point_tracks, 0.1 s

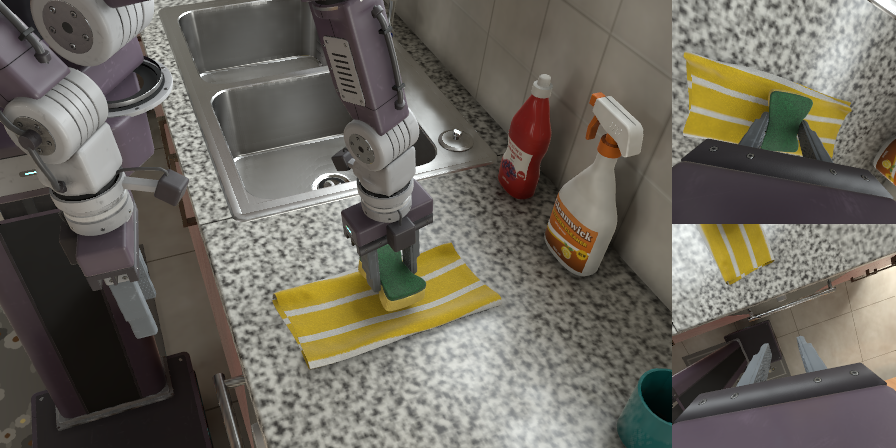R -221 96 740, 9 73 67, 24 64 -73, 45. L 81 70 932, 11 66 74, 89 -40 23, 49. Camera 753, 1 -72 -70
0: (108.6, 231.0, 0.659)
1: (142.0, 286.6, 0.764)
2: (143.1, 328.5, 0.716)
10: (386.6, 215.8, 0.843)
11: (411.3, 261.5, 0.940)
12: (370.0, 281.6, 0.924)

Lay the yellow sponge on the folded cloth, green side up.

0: (108.3, 231.1, 0.659)
1: (141.7, 286.7, 0.764)
2: (142.8, 328.6, 0.716)
10: (380.8, 231.5, 0.848)
11: (405.4, 276.0, 0.945)
12: (365.0, 295.7, 0.929)
